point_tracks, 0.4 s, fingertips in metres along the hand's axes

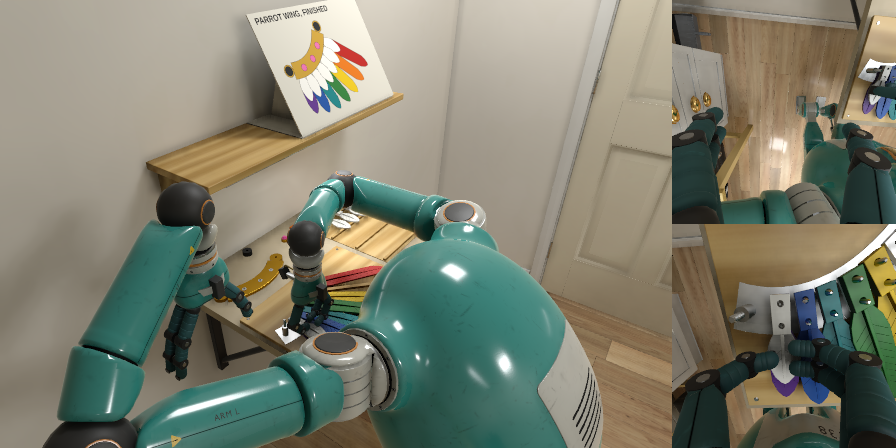R -57 229 1038, 1 85 52, 61 -42 68, 9, tips 0 -14 130, 12 12 131, -12 12 130. L -195 178 737, 1 85 53, 58 -44 69, 126, tips 0 75 145, 12 -74 147, -12 -74 147. Base. Camera 774, -2 -85 -53
0: (307.3, 283.0, 0.975)
1: (305.3, 329.0, 1.028)
2: (313.6, 321.6, 1.048)
3 thumb: (0.000, -0.014, 0.130)
4 index: (0.012, 0.012, 0.131)
5 middle: (-0.012, 0.012, 0.130)
10: (199.5, 276.0, 0.673)
11: (245.0, 309.2, 0.787)
12: (175.0, 365.5, 0.687)
13 thumb: (0.000, 0.075, 0.145)
14 index: (0.012, -0.074, 0.147)
15 middle: (-0.012, -0.074, 0.147)
base: (0.000, 0.000, 0.000)

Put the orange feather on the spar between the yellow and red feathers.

0: (308.2, 261.7, 0.999)
1: (302.6, 313.2, 1.036)
2: (318.3, 296.1, 1.085)
3 thumb: (0.000, -0.033, 0.131)
4 index: (0.012, 0.031, 0.131)
5 middle: (-0.012, 0.030, 0.130)
10: (199.4, 276.1, 0.673)
11: (244.9, 309.2, 0.787)
12: (174.9, 365.6, 0.687)
